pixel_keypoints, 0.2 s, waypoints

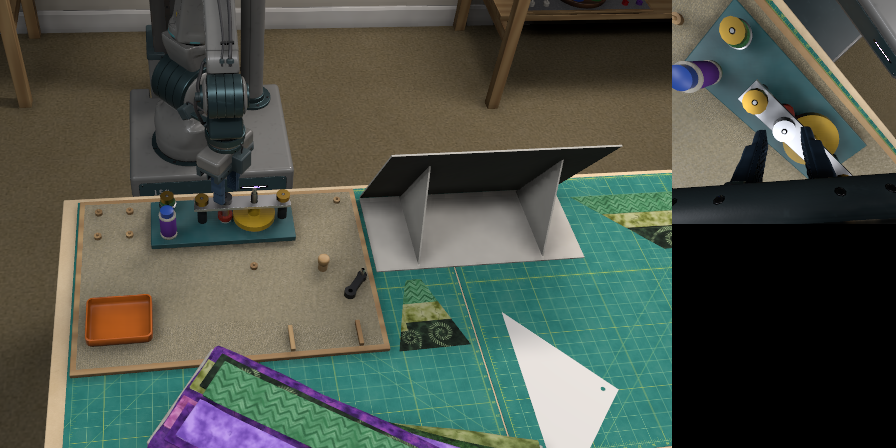R -203 -62 1532, -9 67 74, 49 -62 61, 33. Base. Camera 1223, 9 -66 -74

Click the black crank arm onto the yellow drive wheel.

R403376481398464481409435483 B500500500
